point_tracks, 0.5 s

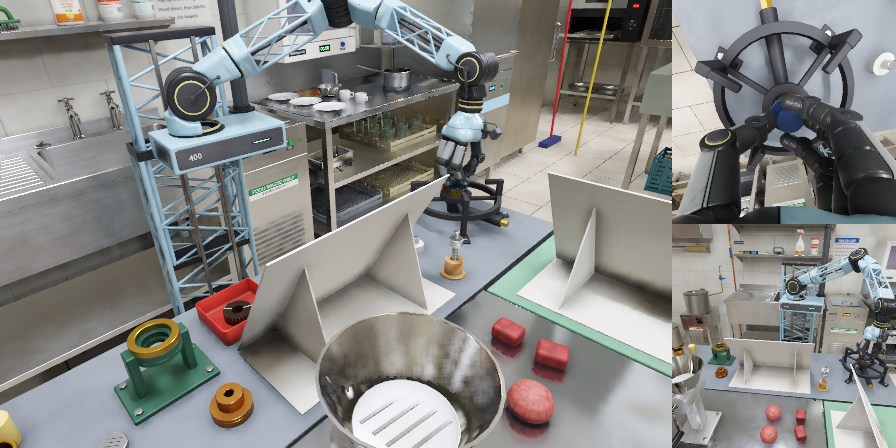R 335 -129 1183, -2 90 44, -87 20 -45, 35, tips 0 -21 174, 30 5 172, 0 37 180, -30 5 173. Camera 587, -5 -88 -48
0: (465.4, 131.5, 1.130)
1: (466.0, 173.8, 1.195)
2: (451.0, 176.8, 1.171)
3: (0.000, -0.021, 0.174)
4: (0.030, 0.005, 0.172)
5: (0.000, 0.037, 0.180)
6: (-0.030, 0.005, 0.173)

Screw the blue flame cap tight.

0: (463.1, 125.8, 1.120)
1: (466.0, 168.5, 1.186)
2: (447.2, 172.0, 1.158)
3: (0.000, -0.028, 0.175)
4: (0.030, 0.022, 0.175)
5: (0.000, 0.041, 0.179)
6: (-0.030, 0.019, 0.175)
